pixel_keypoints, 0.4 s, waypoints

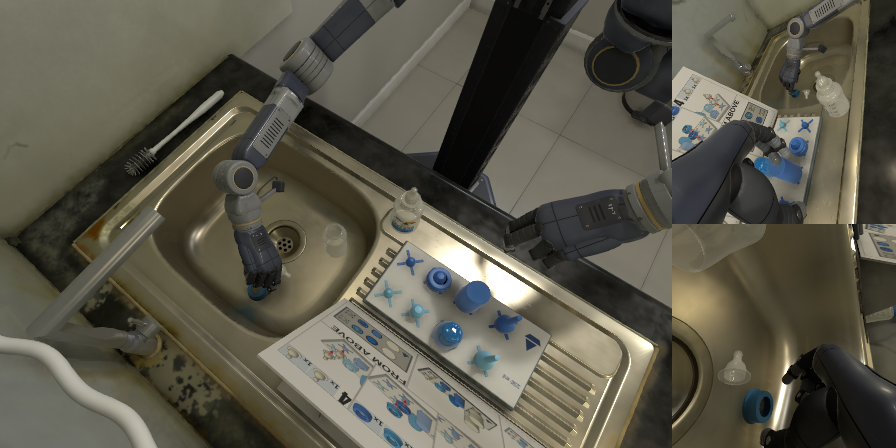R -172 120 807, -33 69 64, 71 63 -31, 37, tips 15 11 125, 15 82 126, 6 44 74, -10 40 66, -21 39 59. L 299 25 543, 4 41 91, 100 -7 -1, 51, tips 15 -14 124, 24 -80 125, 7 -80 125, -10 -40 66, -21 -39 60. Base. Camera 835, -4 -41 -91

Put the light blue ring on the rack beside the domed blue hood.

R433535523414575519428597522t500501500i500497499m500500500r500500500l499500500 L745469500723522500673526500t500500499i500500500m500500501r500500500l500500500 B500500500
